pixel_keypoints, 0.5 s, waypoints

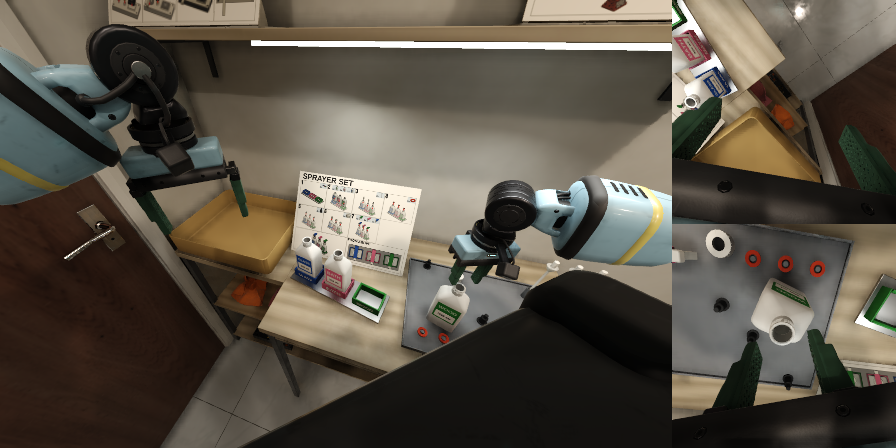R 302 127 524, 0 76 65, -100 4 -5, 44. L -219 -13 378, 0 76 65, -93 24 -28, 110. Base. Camera 639, 0 -76 -64

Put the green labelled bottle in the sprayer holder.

R647530517639581514613583515 L337383502 B500500500
